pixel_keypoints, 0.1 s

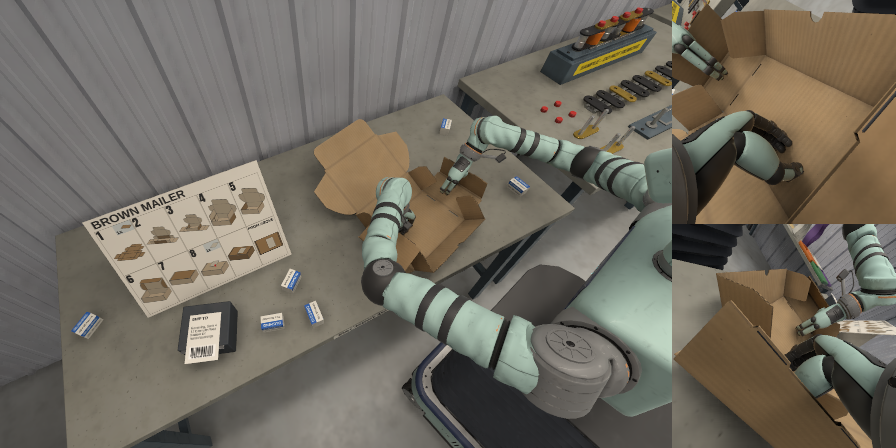R 364 -113 1083, -4 51 86, -72 58 -38, 25, tips 13 21 105, 18 58 105, 4 58 106. L 190 27 1035, -23 72 65, -77 28 -58, 25, tips 13 -20 104, 18 -57 105, 4 -58 105. Base. Camera 896, -2 -56 -83

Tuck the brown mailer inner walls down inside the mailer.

R624408493615438496606452492t500499500i500500500m500500500 L576468501555516499567509504t500500500i500499500m500500501 B500500500
